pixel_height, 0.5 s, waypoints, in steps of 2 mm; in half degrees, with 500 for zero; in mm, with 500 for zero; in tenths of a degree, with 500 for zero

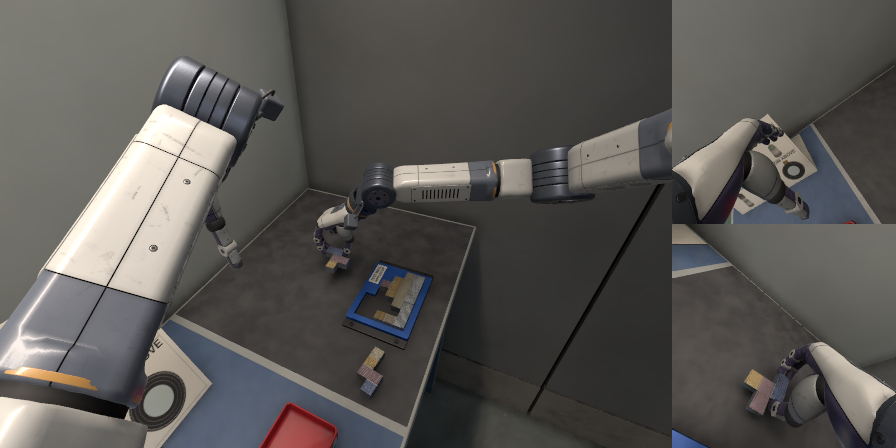R -36 560 635, 0 100 0, -90 0 43, 38, tips 15 20 124, 23 73 125, 6 73 125, -10 42 56, -22 41 52. L -198 291 346, 0 100 0, 89 0 -46, 96, tips 15 12 123, 21 -106 124, 4 -106 125, -13 -107 122, -28 -104 102. Base. Camera 1481, -4 60 80, 100 6 0

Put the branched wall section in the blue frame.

R347264460500422500486t502528492i499486497m500487496r499501500l500501499 L199246595 B500500500
